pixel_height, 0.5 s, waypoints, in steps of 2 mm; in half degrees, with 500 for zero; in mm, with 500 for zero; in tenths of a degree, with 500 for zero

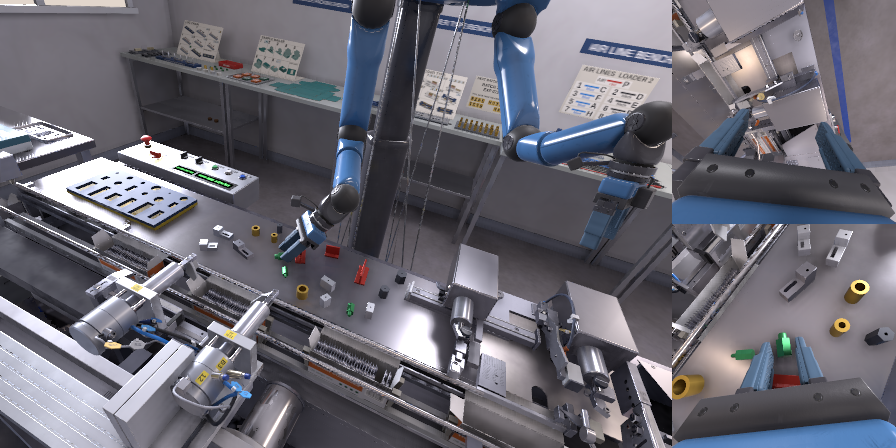R -64 599 687, -64 75 -16, -25 -1 97, 32. L 585 338 526, 2 98 -21, 82 10 56, 94. Base. Camera 1523, 7 58 81, 99 -12 0

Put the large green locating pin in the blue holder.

R285252460500500500468 L599236593
